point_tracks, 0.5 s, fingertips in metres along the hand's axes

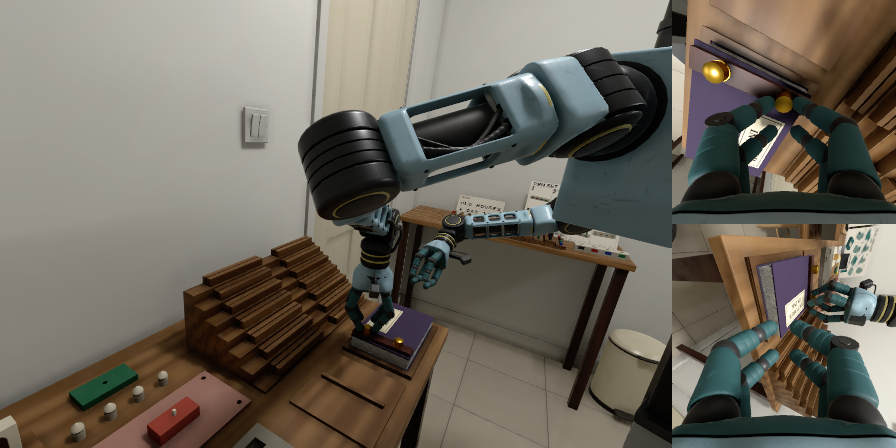R 225 146 862, -60 60 -53, -23 -77 -60, 12, tips 18 -14 131, 19 14 131, -19 14 131, -19 -14 131. L 68 208 697, -8 96 28, -99 -10 7, 17, tips 18 16 131, 19 -17 131, -19 -15 131, -19 15 131. Base. Camera 454, 8 -96 -28
0: (438.5, 248.9, 0.926)
1: (419.5, 281.6, 0.872)
2: (418.7, 273.6, 0.853)
3 thumb: (0.018, -0.014, 0.131)
4 index: (0.019, 0.014, 0.131)
5 middle: (-0.019, 0.014, 0.131)
6 ring: (-0.019, -0.014, 0.131)
10: (372.8, 268.7, 0.663)
11: (358.0, 318.5, 0.698)
12: (375.0, 320.7, 0.696)
13 thumb: (0.018, 0.016, 0.131)
14 index: (0.019, -0.017, 0.131)
15 middle: (-0.019, -0.015, 0.131)
16 ring: (-0.019, 0.015, 0.131)
base: (0.000, 0.000, 0.000)

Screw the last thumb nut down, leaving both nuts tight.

0: (438.5, 249.0, 0.926)
1: (419.5, 281.7, 0.872)
2: (418.7, 273.6, 0.852)
10: (375.3, 269.1, 0.661)
11: (364.2, 318.7, 0.699)
12: (373.2, 321.2, 0.692)
13 thumb: (0.018, -0.003, 0.122)
14 index: (0.019, 0.010, 0.117)
15 middle: (-0.019, 0.011, 0.118)
16 ring: (-0.019, -0.011, 0.118)
